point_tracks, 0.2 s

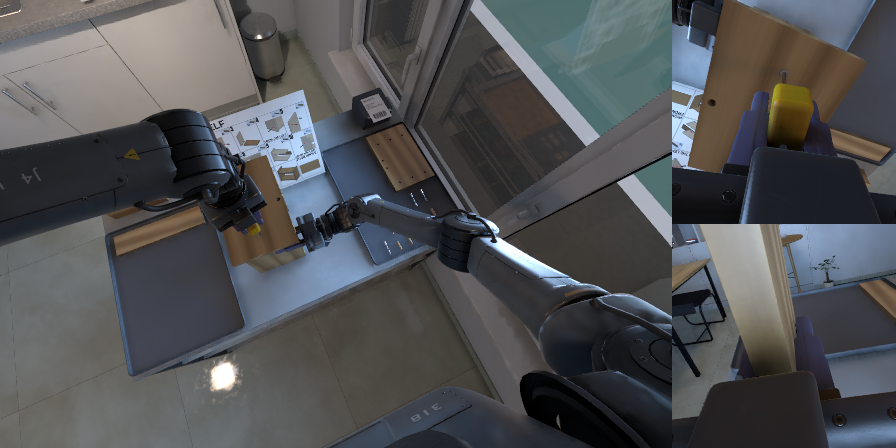R -161 58 793, -93 36 -13, -38 -87 31, 20. L -178 -4 595, 0 34 94, -82 53 -19, 26. Base. Camera 964, 0 -33 -94
0: (317.1, 228.5, 0.809)
1: (278.6, 250.8, 0.787)
2: (274.0, 237.7, 0.799)
10: (228.6, 196.7, 0.482)
11: (238.8, 227.1, 0.590)
12: (258.3, 215.4, 0.599)
base: (0.000, 0.000, 0.000)

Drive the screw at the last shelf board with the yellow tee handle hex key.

0: (316.9, 227.6, 0.808)
1: (277.7, 247.4, 0.789)
2: (275.3, 241.0, 0.796)
10: (229.6, 199.3, 0.487)
11: (245.3, 224.9, 0.598)
12: (254.2, 220.5, 0.602)
